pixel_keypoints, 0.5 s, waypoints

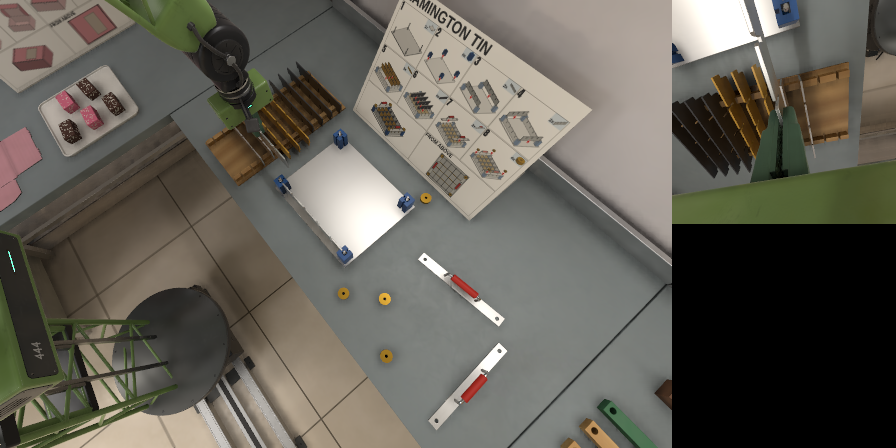R -177 -209 701, 7 31 95, -77 62 -14, 2. Base. Camera 1556, -7 -31 -95

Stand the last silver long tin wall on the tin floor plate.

R499329455505379462500385463 B500500500
